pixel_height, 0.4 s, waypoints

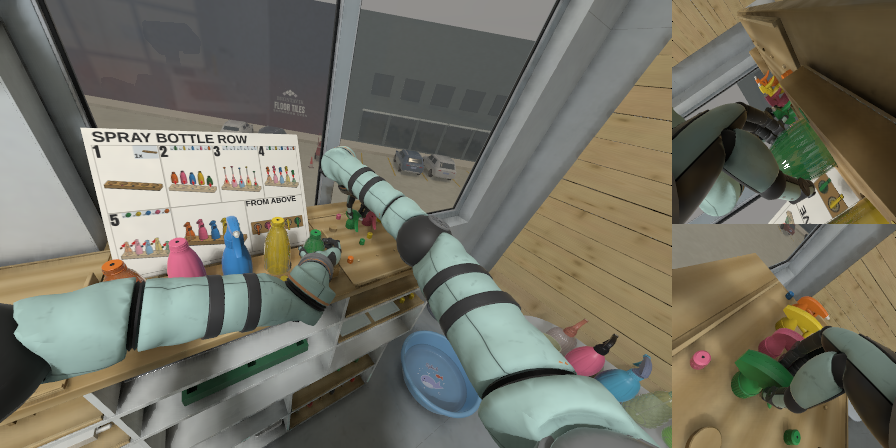R 115 356 603, 0 100 -1, 88 0 47, 15, tips 13 25 105, 17 53 105, 4 52 106. L 1 346 416, -46 29 84, -88 -1 -48, 49, tips 13 -6 104, 18 -70 105, 3 -66 105. Base. Head -31 19. Camera 414, 8 55 83, 99 -15 0

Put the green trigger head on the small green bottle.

R355214059499500500485t501516495i500492497m500495497 L314246069501500500483t501493500i500504500m500503500 B500499500 E501500
